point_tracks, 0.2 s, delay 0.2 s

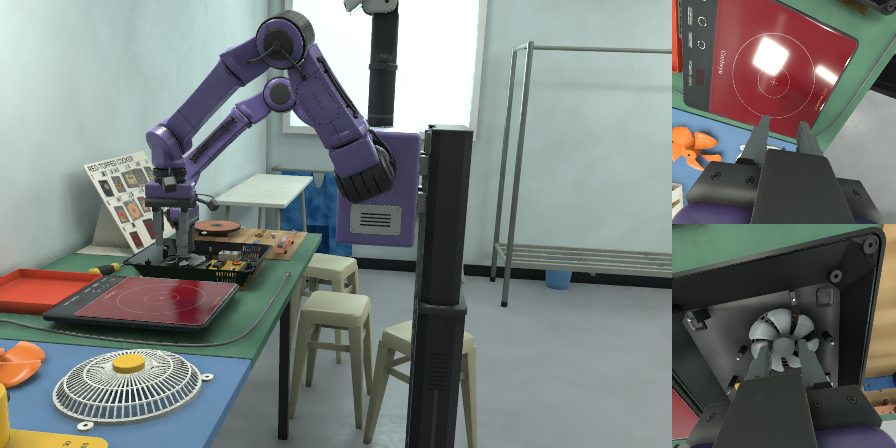R -417 69 1701, -4 97 22, 11 -21 97, 40. L -350 32 1307, -3 98 22, 100 2 7, 40. Base. Camera 510, 4 -97 -22
0: (183.9, 205.5, 1.675)
1: (180.9, 250.8, 1.672)
2: (188.4, 245.3, 1.730)
10: (169.3, 182.4, 1.281)
11: (184.9, 238.4, 1.309)
12: (156.3, 237.9, 1.305)
base: (0.000, 0.000, 0.000)

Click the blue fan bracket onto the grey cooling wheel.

0: (198.2, 191.8, 1.706)
1: (194.9, 236.4, 1.701)
2: (202.3, 231.2, 1.763)
10: (169.6, 182.2, 1.281)
11: (185.2, 238.3, 1.309)
12: (156.6, 237.7, 1.305)
